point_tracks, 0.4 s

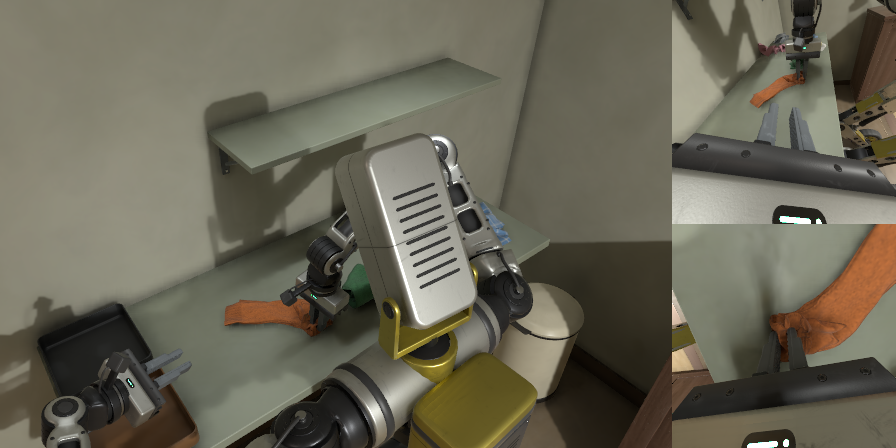R -39 217 1204, -10 74 66, -75 -49 44, 12. L -277 244 966, 59 -24 77, 65 71 -27, 17. Base. Camera 917, 0 -80 -60
0: (321.6, 284.9, 1.125)
1: (322.5, 325.4, 1.197)
2: (312.0, 317.2, 1.211)
10: (117.6, 393.6, 0.873)
11: (184.4, 369.3, 0.960)
12: (172.3, 352.7, 0.971)
base: (0.000, 0.000, 0.000)

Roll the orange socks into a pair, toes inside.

0: (319.3, 283.9, 1.129)
1: (319.8, 323.9, 1.202)
2: (310.6, 316.7, 1.215)
10: (117.4, 393.4, 0.873)
11: (184.2, 369.1, 0.961)
12: (172.1, 352.6, 0.971)
